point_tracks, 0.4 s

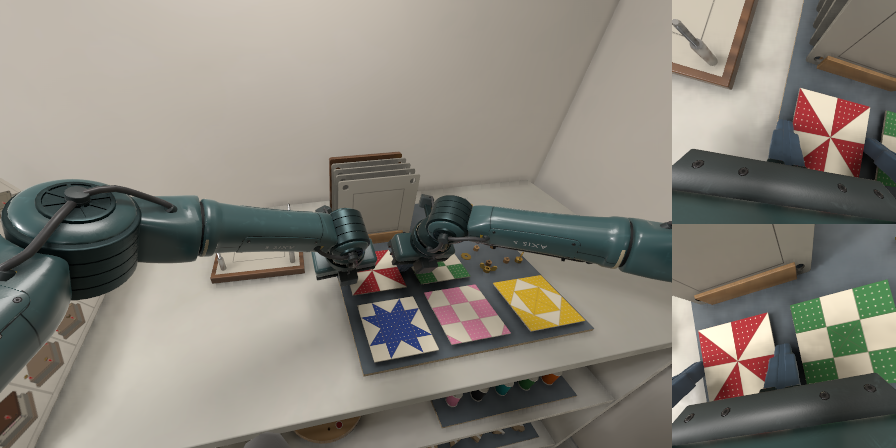R 146 91 649, -16 47 87, 98 -5 21, 0. L 14 108 629, 0 45 89, 98 -19 10, 0. Base. Head -12 38. Camera 494, 0 -79 -61
0: (425.1, 241.8, 0.544)
1: (397.5, 264.8, 0.647)
2: (406.0, 264.1, 0.651)
10: (343.1, 253.5, 0.521)
11: (346.1, 272.7, 0.630)
12: (336.9, 274.6, 0.628)
base: (0.000, 0.000, 0.000)
head: (-0.201, 0.660)

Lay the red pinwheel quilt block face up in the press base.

0: (420.2, 242.7, 0.543)
1: (393.4, 265.5, 0.645)
2: (401.9, 264.8, 0.649)
10: (348.8, 252.7, 0.523)
11: (350.8, 272.0, 0.631)
12: (341.6, 273.9, 0.629)
head: (-0.200, 0.659)
